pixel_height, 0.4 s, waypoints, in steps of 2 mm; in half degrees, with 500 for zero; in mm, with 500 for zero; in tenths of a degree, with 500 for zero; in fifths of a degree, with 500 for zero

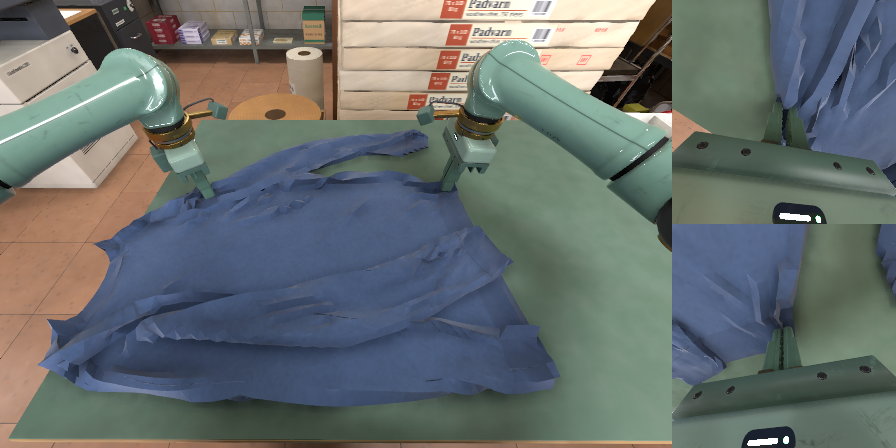R 225 374 421, -6 100 1, 0 -1 100, 2. L -259 376 404, 5 100 5, 52 2 -85, 7. Base. Head 0 50. Camera 1216, 0 77 64, 100 0 0

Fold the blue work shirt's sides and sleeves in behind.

R453172436506500504499 L198181433508507499495 B500499500
